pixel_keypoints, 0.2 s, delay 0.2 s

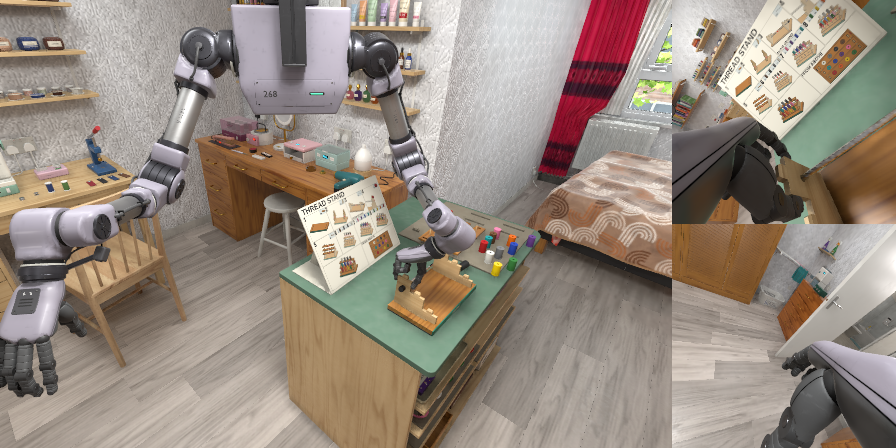R -468 230 595, -2 87 49, 13 49 -86, 96, tips 15 -12 123, 26 105 124, 5 106 125, -16 106 122, -40 102 103. L 203 169 1033, -21 92 32, 81 35 -48, 28, tips 15 -15 124, 23 -73 126, 5 -45 63, -12 -43 55, -28 -40 51. Base. Camera 1510, 2 -87 -49

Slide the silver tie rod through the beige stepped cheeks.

R200619500t500500500 L576530501575591498557578502t500501500i500499500m500500500r500501500l500500500 B500500500
